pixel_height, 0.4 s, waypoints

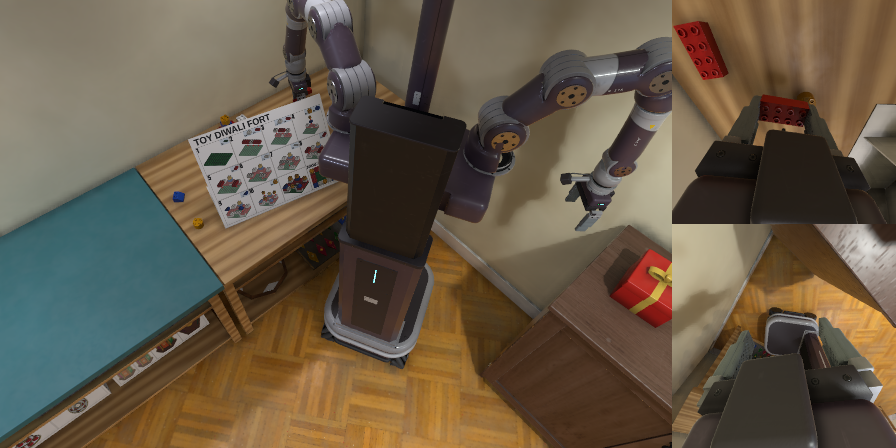R 702 1017 712, 0 100 0, -3 0 -100, 94. L -134 1090 1260, 1 100 1, 31 0 -95, 62. Base. Camera 1148, 0 83 55, 100 0 0

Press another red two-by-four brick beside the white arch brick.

R575212131 L264120061499460501490 B500500500
